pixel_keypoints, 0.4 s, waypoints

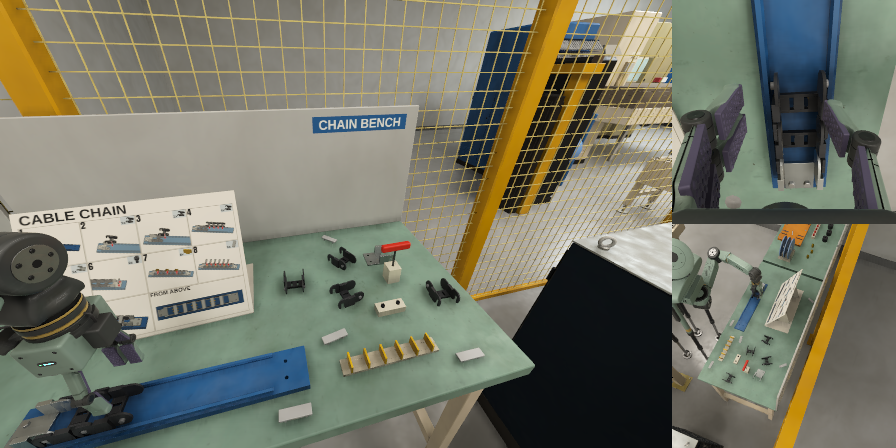R -360 251 397, 0 85 53, 19 52 -83, 64. Base. Head -20 31. Camera 502, 0 -85 -52

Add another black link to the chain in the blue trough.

R330590683363630645339691668 B500500500
